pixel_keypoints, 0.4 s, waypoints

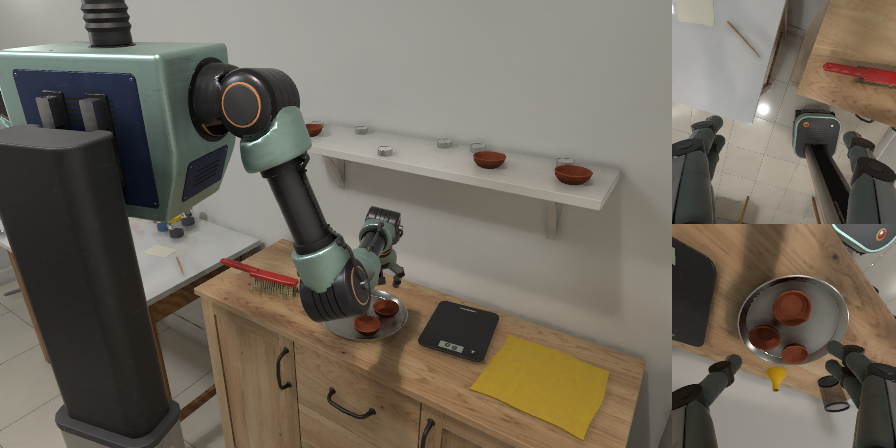R 100 157 1264, -1 67 74, -100 6 -7, 92, tips 0 -56 145, 12 54 147, -12 54 147. L -498 -45 1441, 2 91 42, 94 13 -33, 126, tips 0 75 145, 12 -74 147, -12 -74 147. Base. Camera 834, -2 -90 -43

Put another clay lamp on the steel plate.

R556452441579511430530509445t500500500i500500500m500500500 L324418500 B500500500
